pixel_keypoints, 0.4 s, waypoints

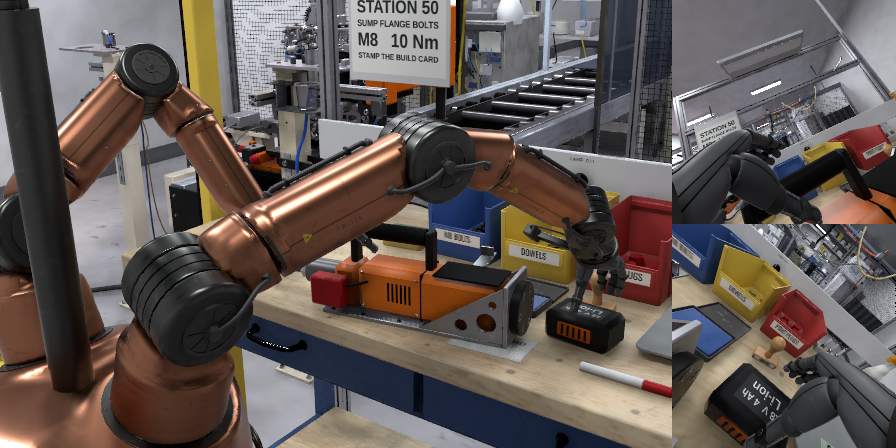R 407 118 1279, -5 87 48, 72 -31 63, 81, tips 12 -10 103, 17 88 104, 3 90 105, -10 89 102. L 76 0 1358, 82 44 37, -33 88 -34, 76, tips 12 5 105, 17 -85 105, 3 -82 106, -11 -79 103. Camera 619, -4 -94 -33

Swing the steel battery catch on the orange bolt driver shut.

R751461527708559546753536530t500499500i500501499m500500500r500501500 L464408481513498481532419483t500505498i500496499m501493500r500489499
